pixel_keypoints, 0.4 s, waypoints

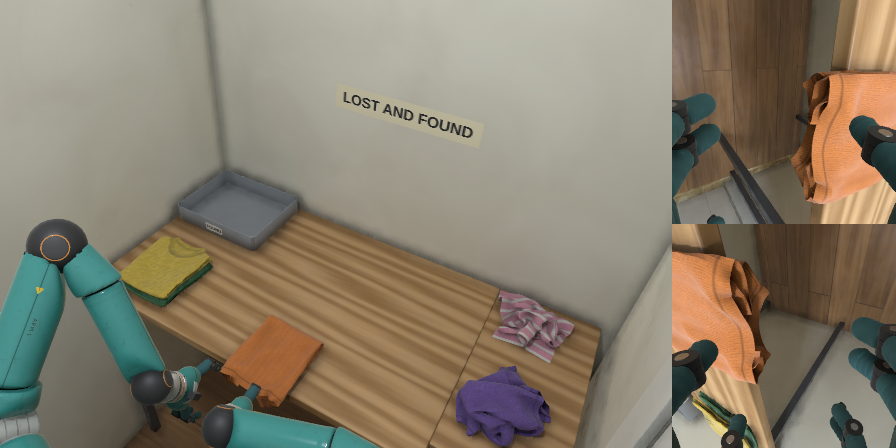R -200 413 1134, -1 26 97, -45 86 -23, 90, tips 0 -55 145, 12 53 147, -12 53 146. L -296 374 1174, 18 34 92, 45 -87 23, 90, tips 0 54 145, 12 -53 146, -12 -53 147. Base. Camera 1885, 4 -78 -63

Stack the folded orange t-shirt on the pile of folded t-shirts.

R415807553435734533419803568t500500500i500501500m500501500 L363762550395705534382763566t500501500i500499500m500500500 B500500500
